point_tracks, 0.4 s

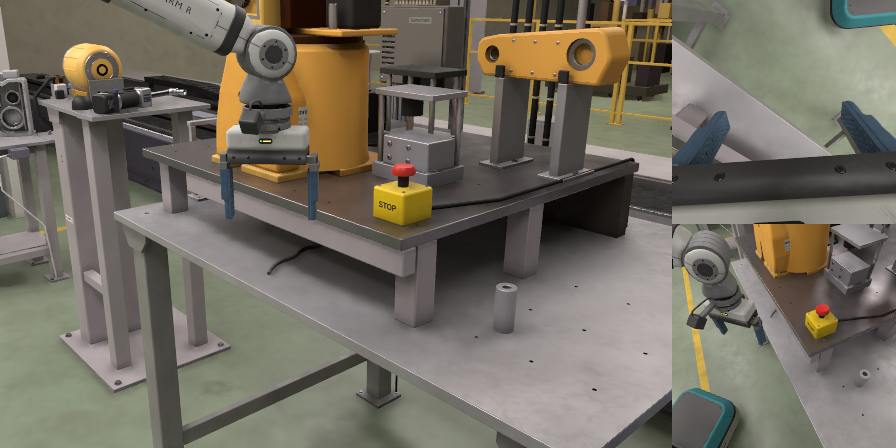R -95 -21 974, 0 95 32, -100 -2 6, 110. Camera 505, 0 -95 -32
0: (267.2, 127.2, 0.936)
1: (314.1, 209.8, 0.970)
2: (225.8, 208.0, 0.978)

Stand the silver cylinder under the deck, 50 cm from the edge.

0: (280.3, 130.6, 0.931)
1: (321.4, 216.6, 0.964)
2: (235.0, 206.3, 0.983)
